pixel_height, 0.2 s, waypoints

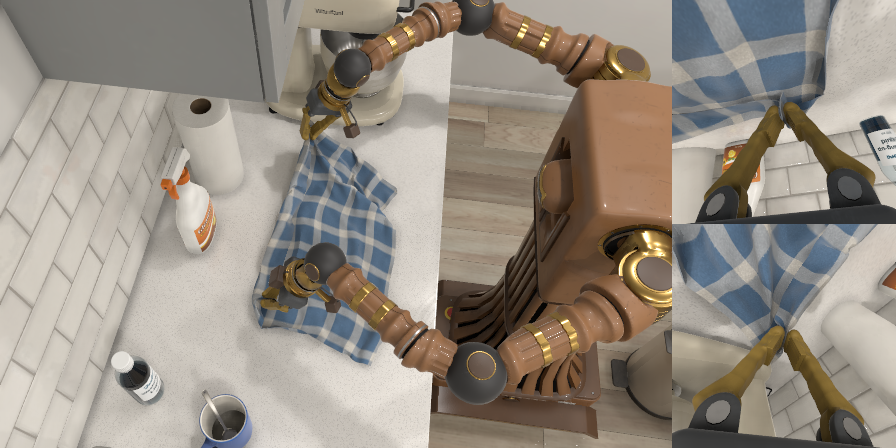R -54 1023 845, -43 90 -1, -85 -41 -34, 2. L -124 1082 474, -53 85 6, -10 0 -99, 2. Camera 1118, 0 86 51, 100 0 0

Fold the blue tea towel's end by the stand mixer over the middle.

R308126106500499503503 L268295052500501502498
